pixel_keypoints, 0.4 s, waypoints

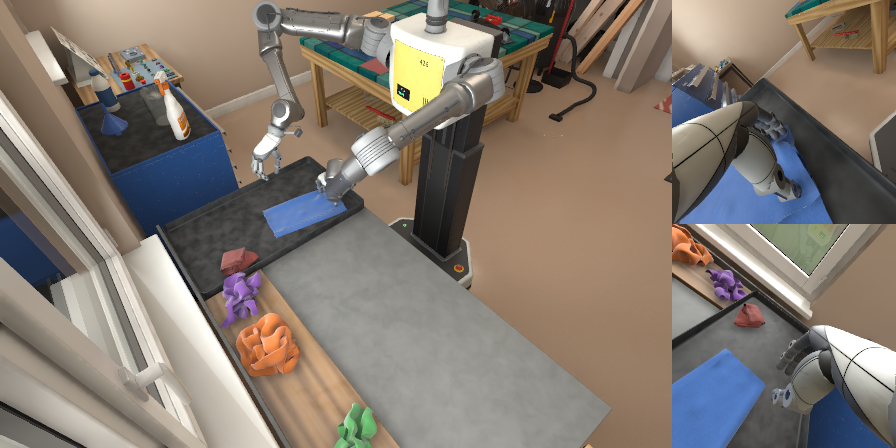R -238 -185 1429, 7 69 72, -80 47 -37, 30, tips 15 28 134, 25 74 135, 7 74 135, -11 74 132. L -16 -114 1564, 7 69 72, 44 63 -64, 80, tips 11 -5 135, 25 -101 136, 7 -102 135, -11 -102 132. Base. Camera 1061, -7 -69 -72

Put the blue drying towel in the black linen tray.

R428383500441418502428429499t500499501m500500500 L493422501502470496489445505t498515499i500492500m500492501r500496500 B500500500
